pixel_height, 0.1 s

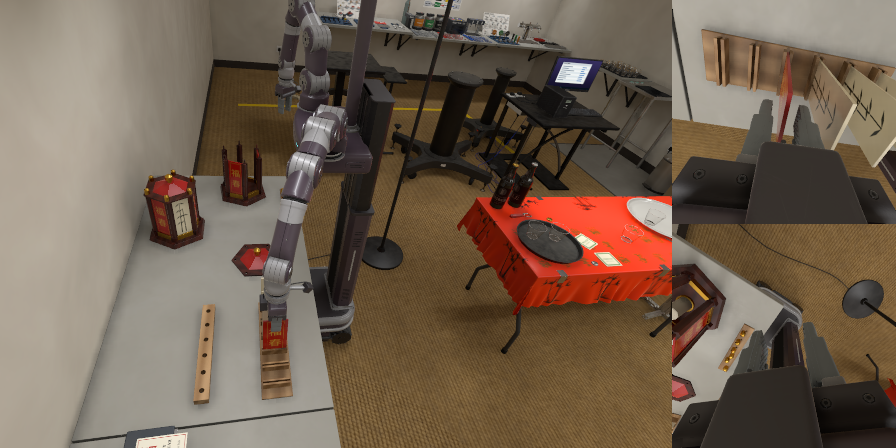R -154 770 1771, 0 100 0, 57 0 82, 40. L -58 944 669, 0 100 0, -18 0 98, 26. Base. Camera 1105, 8 63 77, 99 -13 0

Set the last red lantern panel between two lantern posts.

R284109335 L274325146499500500501 B500500500
